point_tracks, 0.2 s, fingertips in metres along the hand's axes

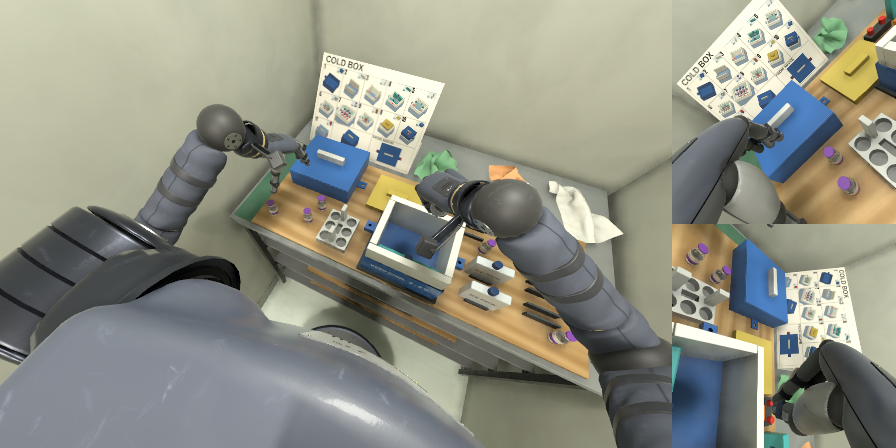R 210 -31 520, 32 30 90, -50 -75 43, 0, tips 13 42 124, 17 50 125, 6 44 64, -10 41 57, -22 41 52. L -115 -125 601, 0 50 87, -60 69 -40, 96, tips 15 12 123, 21 -106 124, 4 -106 125, -13 -107 122, -28 -104 102. Base. Camera 684, 0 -50 -87
0: (433.9, 184.1, 0.412)
1: (434.4, 211.9, 0.516)
2: (428.2, 205.2, 0.524)
3 thumb: (0.013, 0.042, 0.124)
4 index: (0.017, 0.050, 0.125)
5 middle: (0.006, 0.044, 0.064)
6 ring: (-0.010, 0.041, 0.057)
7 little: (-0.022, 0.041, 0.052)
10: (280.2, 134.4, 0.497)
11: (273.2, 188.0, 0.578)
12: (304.5, 160.0, 0.624)
13 thumb: (0.015, 0.012, 0.123)
14 index: (0.021, -0.106, 0.124)
15 middle: (0.004, -0.106, 0.125)
16 ring: (-0.013, -0.107, 0.122)
17 little: (-0.028, -0.104, 0.102)
base: (0.000, 0.000, 0.000)

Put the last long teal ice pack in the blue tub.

0: (442.5, 184.4, 0.424)
1: (440.8, 210.9, 0.528)
2: (434.4, 204.5, 0.536)
3 thumb: (0.016, 0.042, 0.122)
4 index: (0.017, 0.051, 0.123)
5 middle: (0.006, 0.044, 0.067)
6 ring: (-0.010, 0.040, 0.059)
7 little: (-0.022, 0.040, 0.054)
10: (280.1, 134.4, 0.497)
11: (273.2, 188.0, 0.578)
12: (304.5, 160.1, 0.624)
